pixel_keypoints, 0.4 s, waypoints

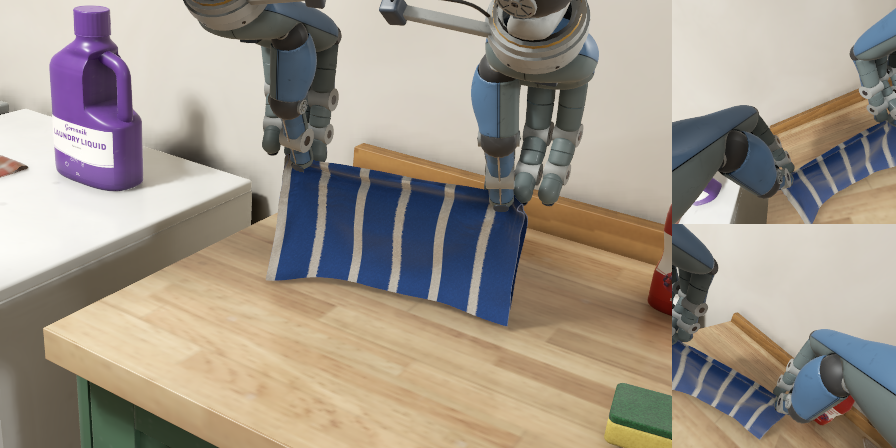R 185 -45 986, -1 85 52, 37 -48 79, 0, tips 26 62 198, 38 82 200, 7 79 198, -22 81 194. L -35 -92 1059, 6 87 49, -37 48 -80, 0, tips 26 -63 198, 37 -83 201, 7 -82 198, -22 -81 194. Camera 1428, 6 -91 -41

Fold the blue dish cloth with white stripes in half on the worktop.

R685257519671412521675400520t503525491i498485494m500497498r500500500 L471212519476362519483349522t503476491i499517494m500504498r500500500
